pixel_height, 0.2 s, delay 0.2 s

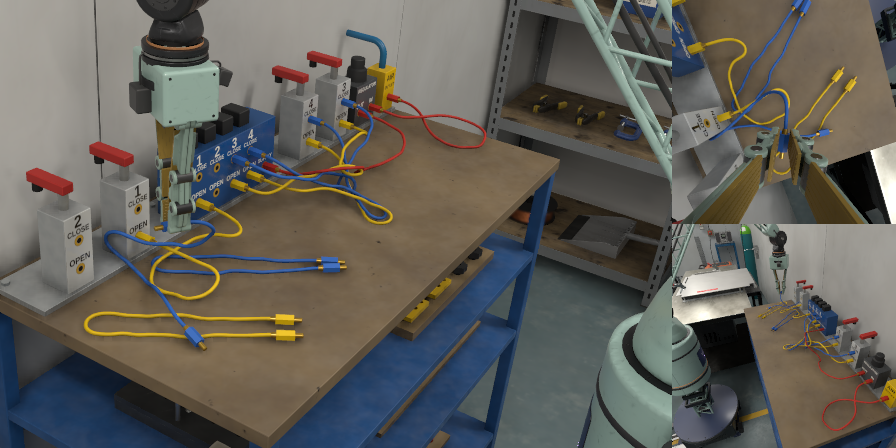R -180 663 1194, 1 100 -1, 51 -1 -86, 15. Base. Camera 823, 4 48 87, 100 -9 0

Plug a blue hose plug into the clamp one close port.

R172196153502587499485 B500500500
